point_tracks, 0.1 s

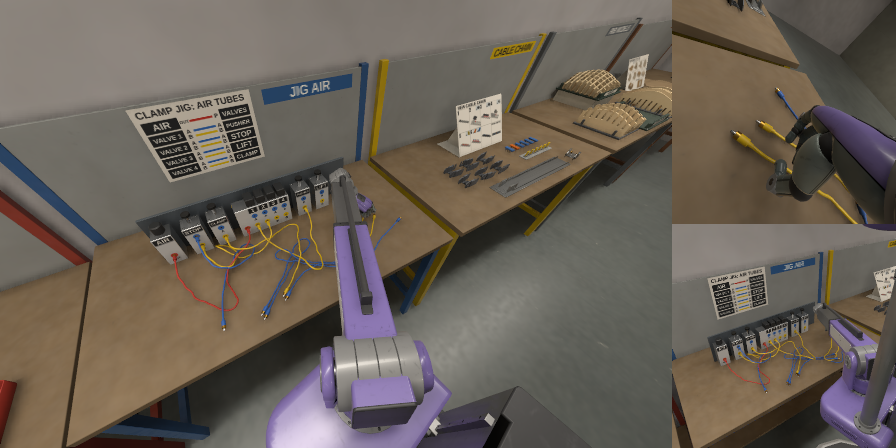R 124 -46 1126, 0 63 78, 96 22 -18, 12, tips 17 26 104, 17 70 105, 6 36 87, -9 31 78, -19 32 70. Base. Camera 838, 0 -68 -73
0: (364.3, 194.6, 1.032)
1: (358.4, 212.4, 1.128)
2: (365.1, 213.9, 1.123)
3: (0.017, 0.026, 0.104)
4: (0.017, 0.070, 0.105)
5: (0.006, 0.036, 0.087)
6: (-0.009, 0.031, 0.078)
7: (-0.019, 0.032, 0.070)
base: (0.000, 0.000, 0.000)

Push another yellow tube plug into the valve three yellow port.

0: (364.4, 193.3, 1.045)
1: (359.3, 211.1, 1.141)
2: (365.8, 212.6, 1.134)
4: (0.017, 0.069, 0.106)
6: (-0.009, 0.031, 0.077)
7: (-0.018, 0.032, 0.071)
